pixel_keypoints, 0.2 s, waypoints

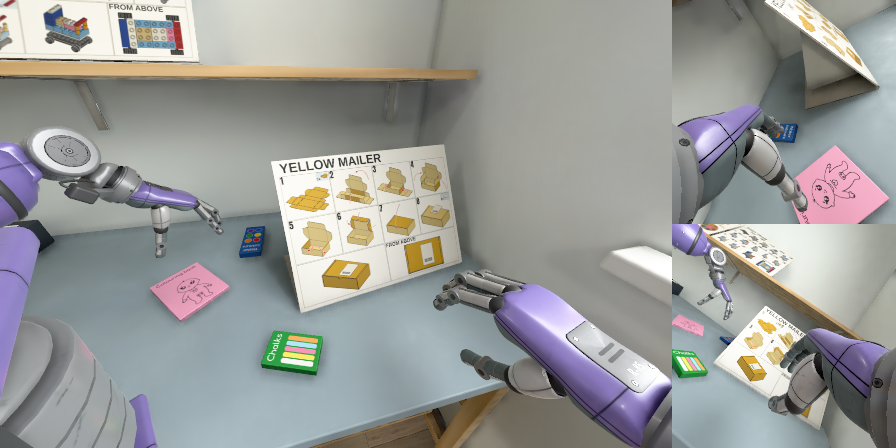R 146 125 265, -26 35 90, -32 -91 26, 48, tips 15 16 124, 21 78 125, 4 78 125, -13 79 122. L -308 33 477, 1 85 52, -68 39 -62, 96, tips 15 10 124, 21 -104 125, 4 -104 125, -12 -104 122. Base. Head 46 31. Camera 387, 0 -85 -52

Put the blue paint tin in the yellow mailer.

R750674498635704497607610501t500501500m500499500r500499500 L354435580345521592395497551t500492502i500504500m500503500r500505500 B500500500
